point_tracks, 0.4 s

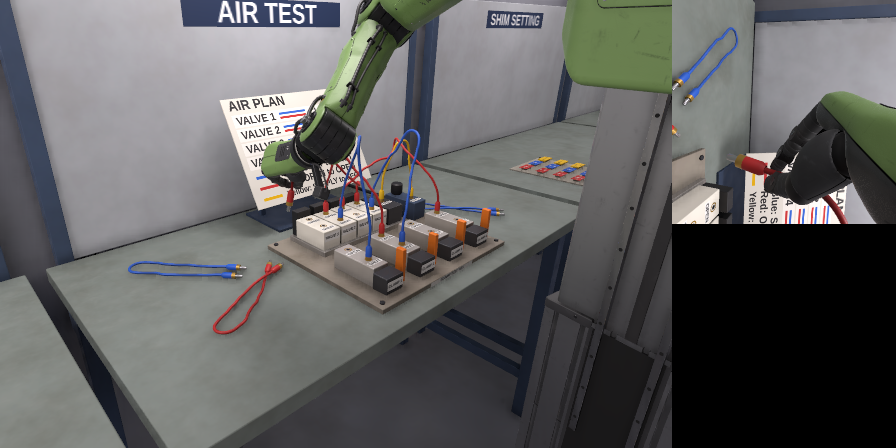R -87 -84 904, 15 26 95, -97 -13 19, 0, tips 20 37 125, 21 56 127, 6 33 91, -11 42 110. Base. Camera 1361, 0 -92 -39
0: (274.3, 156.7, 0.790)
1: (296.1, 181.3, 0.902)
2: (286.4, 180.1, 0.906)
3: (0.020, 0.037, 0.125)
4: (0.021, 0.056, 0.127)
5: (0.006, 0.033, 0.091)
6: (-0.011, 0.042, 0.110)
base: (0.000, 0.000, 0.000)

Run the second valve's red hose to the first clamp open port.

0: (281.0, 161.9, 0.803)
1: (304.8, 186.4, 0.913)
2: (295.4, 185.4, 0.918)
3: (0.020, 0.040, 0.124)
4: (0.021, 0.054, 0.126)
6: (-0.011, 0.041, 0.108)
